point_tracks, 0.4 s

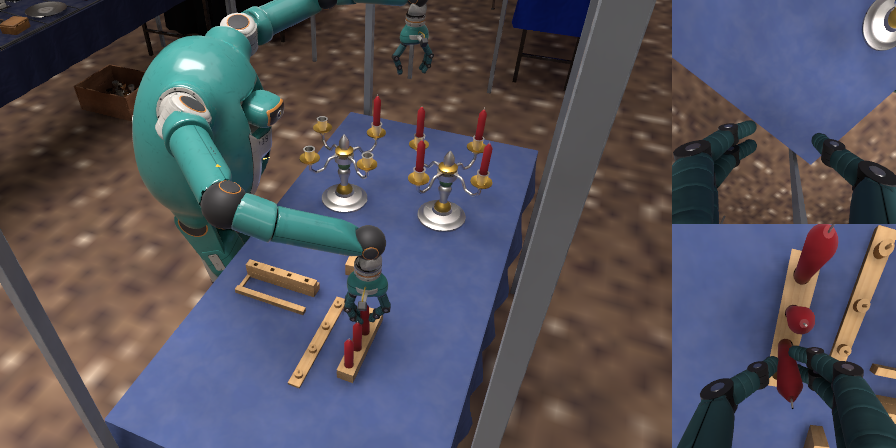R 71 215 1325, 2 75 66, -99 -8 12, 10, tips 0 -13 145, 12 13 147, -12 15 146. L 244 -500 1831, 2 75 66, -97 18 -18, 60, tips 0 39 145, 12 -38 147, -12 -38 147. Base. Camera 1883, -2 -75 -66
0: (366.5, 279.8, 1.246)
1: (371.8, 315.9, 1.323)
2: (359.1, 314.6, 1.326)
3: (0.000, -0.013, 0.145)
4: (0.012, 0.013, 0.147)
5: (-0.012, 0.015, 0.146)
10: (413.5, 31.2, 1.752)
11: (399.0, 69.2, 1.823)
12: (422.4, 66.0, 1.838)
13: (0.000, 0.039, 0.145)
14: (0.012, -0.038, 0.147)
15: (-0.012, -0.038, 0.147)
base: (0.000, 0.000, 0.000)

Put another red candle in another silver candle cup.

0: (366.6, 269.5, 1.225)
1: (369.9, 306.6, 1.302)
2: (361.2, 305.7, 1.305)
3: (0.000, 0.002, 0.138)
4: (0.012, -0.002, 0.141)
5: (-0.012, 0.002, 0.141)
10: (413.5, 31.2, 1.752)
11: (398.9, 69.2, 1.823)
12: (422.4, 65.9, 1.838)
